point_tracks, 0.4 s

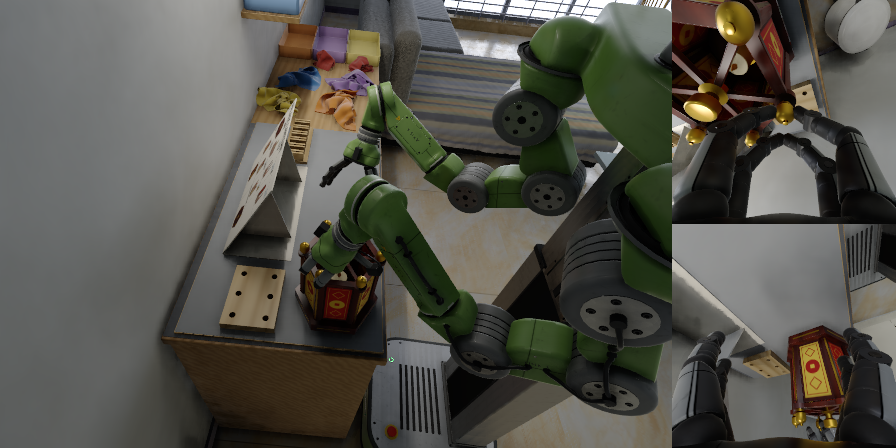R 37 -85 995, -30 86 41, 86 43 -29, 126, tips 18 -74 147, 18 74 146, -18 74 147, -18 -74 146. L -42 92 742, -41 47 78, -47 62 -62, 15, tips 18 16 146, 18 -15 146, -18 -5 146, -18 5 145. Base. Camera 1645, 8 -67 -74
0: (362.7, 150.4, 0.946)
1: (325.8, 181.3, 1.016)
2: (372.0, 202.9, 0.974)
3: (0.018, -0.074, 0.147)
4: (0.018, 0.074, 0.146)
5: (-0.018, 0.074, 0.147)
6: (-0.018, -0.074, 0.146)
10: (338.7, 242.9, 0.648)
11: (310.0, 274.2, 0.731)
12: (318.7, 262.3, 0.753)
13: (0.018, 0.016, 0.146)
14: (0.018, -0.015, 0.146)
15: (-0.018, -0.005, 0.146)
16: (-0.018, 0.005, 0.145)
base: (0.000, 0.000, 0.000)

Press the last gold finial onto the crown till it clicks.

3: (0.018, -0.075, 0.146)
4: (0.018, 0.074, 0.147)
5: (-0.018, 0.074, 0.146)
10: (338.5, 244.2, 0.651)
11: (311.8, 272.7, 0.739)
12: (316.8, 265.9, 0.751)
13: (0.018, 0.000, 0.139)
14: (0.018, 0.007, 0.135)
15: (-0.018, 0.017, 0.133)
16: (-0.018, -0.015, 0.133)
